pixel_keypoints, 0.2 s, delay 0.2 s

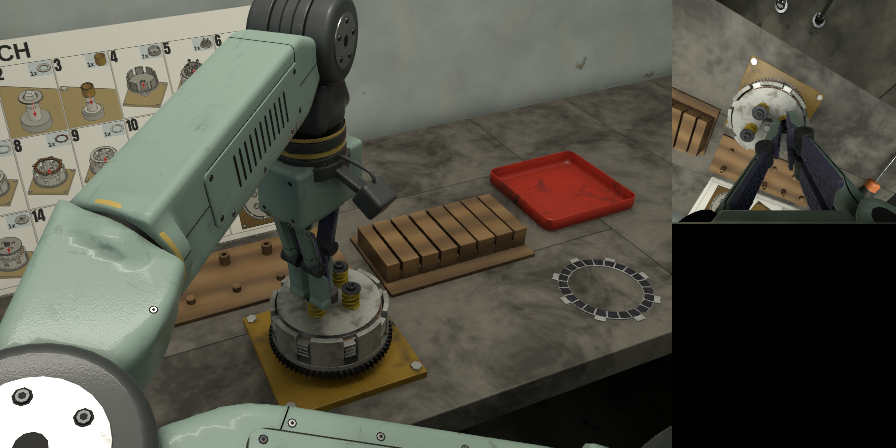R -19 56 662, 2 82 57, -65 45 -61, 6. Base. Camera 538, -3 -82 -57

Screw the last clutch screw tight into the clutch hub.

R475427500484576499474594501 B500500500
